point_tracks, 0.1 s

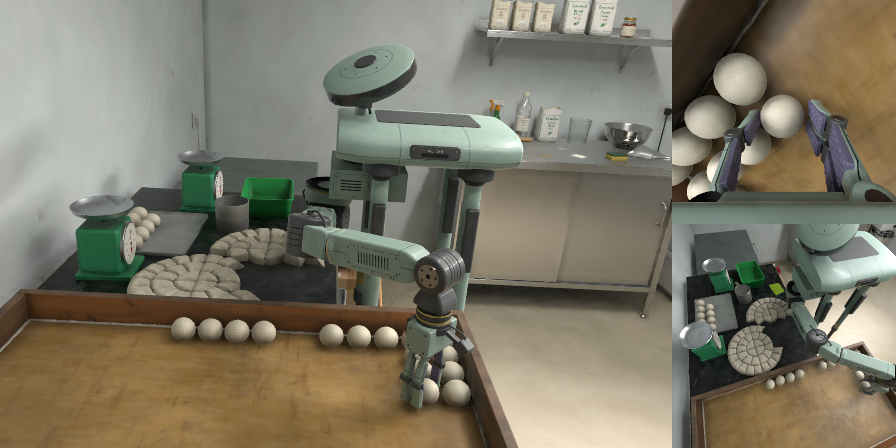R 166 311 1095, -6 93 36, -72 21 -67, 59. Base. Camera 717, 6 -93 -36
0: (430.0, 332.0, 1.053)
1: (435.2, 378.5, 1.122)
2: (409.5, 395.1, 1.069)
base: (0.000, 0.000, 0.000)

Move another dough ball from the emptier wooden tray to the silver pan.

0: (429.7, 332.3, 1.052)
1: (432.5, 380.4, 1.117)
2: (411.9, 393.8, 1.074)
